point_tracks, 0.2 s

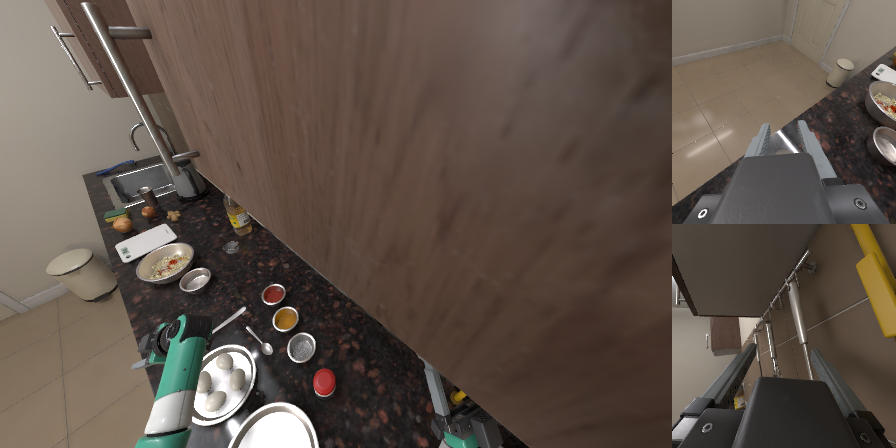R 197 217 402, -17 -93 32, 90 -2 44, 80. L -497 333 573, -80 45 41, -14 -79 59, 40. Base. Camera 772, 0 -77 -64
0: (468.5, 424.9, 0.365)
1: (424.3, 351.1, 0.381)
2: (462.5, 336.9, 0.424)
10: (163.3, 342.3, 0.524)
11: (145.0, 340.1, 0.591)
12: (136.1, 366.8, 0.555)
base: (0.000, 0.000, 0.000)

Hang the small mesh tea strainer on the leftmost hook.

0: (462.1, 450.2, 0.333)
1: (418.5, 364.4, 0.352)
2: (464.0, 352.9, 0.389)
10: (163.2, 342.4, 0.524)
11: (145.0, 340.1, 0.591)
12: (136.1, 366.8, 0.555)
